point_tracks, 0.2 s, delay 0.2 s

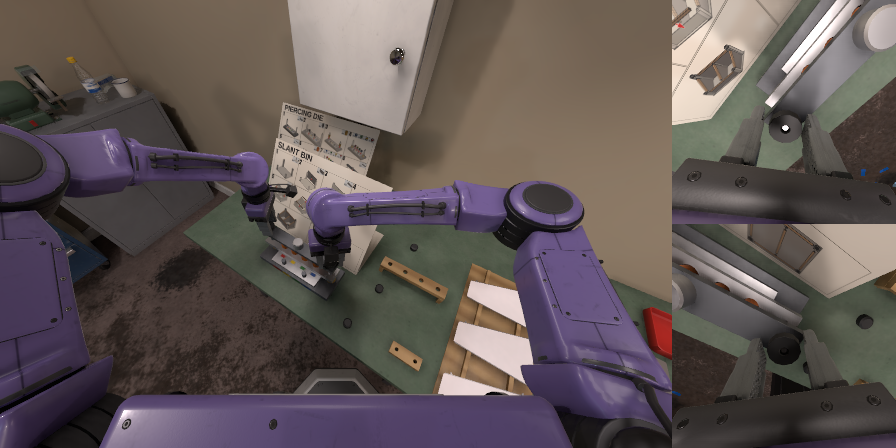R -15 100 609, 0 62 79, 99 -10 8, 43. L -202 4 686, 0 62 79, -6 79 -62, 43. Base. Head 0 52. Camera 675, 0 -62 -79
0: (328.4, 234.5, 0.515)
1: (317.9, 261.5, 0.607)
2: (341.1, 258.9, 0.611)
10: (257.8, 196.1, 0.592)
11: (265.8, 232.6, 0.667)
12: (270.9, 216.3, 0.705)
base: (0.000, 0.000, 0.000)
head: (0.001, 0.906)

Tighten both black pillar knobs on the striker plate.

0: (328.0, 234.4, 0.515)
1: (317.6, 261.6, 0.607)
2: (340.7, 258.7, 0.612)
10: (257.4, 196.2, 0.592)
11: (265.6, 232.6, 0.667)
12: (270.4, 216.4, 0.706)
